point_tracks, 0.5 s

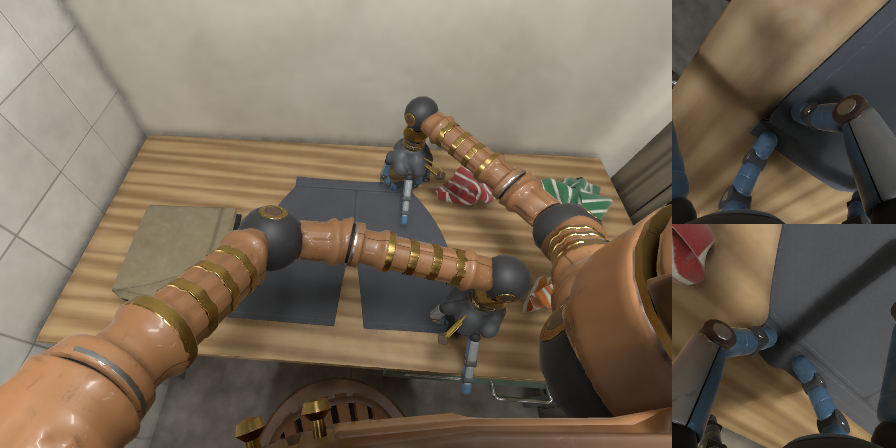R 212 -121 1057, 0 54 84, -100 -7 5, 30, tips 0 -24 179, 143 0 161, 1 26 179, -142 0 161. L 297 249 819, 0 54 84, -100 -7 4, 30, tips 0 25 179, 146 0 157, 0 -25 178, -143 0 160. Base. Head -15 57. Camera 1663, 0 -54 -84
0: (408.1, 158.7, 0.956)
1: (409.1, 185.6, 1.056)
2: (393.2, 184.6, 1.058)
3: (0.000, -0.024, 0.179)
4: (0.143, 0.000, 0.161)
5: (0.001, 0.026, 0.179)
6: (-0.142, 0.000, 0.161)
10: (471.6, 307.4, 0.719)
11: (444.5, 322.3, 0.820)
12: (464.8, 324.0, 0.818)
13: (0.000, 0.025, 0.179)
14: (0.146, 0.000, 0.157)
15: (0.000, -0.025, 0.178)
16: (-0.143, 0.000, 0.160)
base: (0.000, 0.000, 0.000)
head: (-0.261, 0.995)

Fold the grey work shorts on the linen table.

0: (408.1, 159.2, 0.958)
1: (406.1, 185.8, 1.058)
2: (396.3, 185.2, 1.060)
3: (0.000, -0.015, 0.179)
4: (0.146, 0.000, 0.158)
5: (0.000, 0.015, 0.179)
6: (-0.147, 0.000, 0.157)
10: (471.0, 307.9, 0.721)
11: (447.4, 323.1, 0.822)
12: (461.2, 324.2, 0.821)
13: (0.000, 0.015, 0.179)
15: (0.000, -0.017, 0.179)
16: (-0.147, 0.000, 0.157)
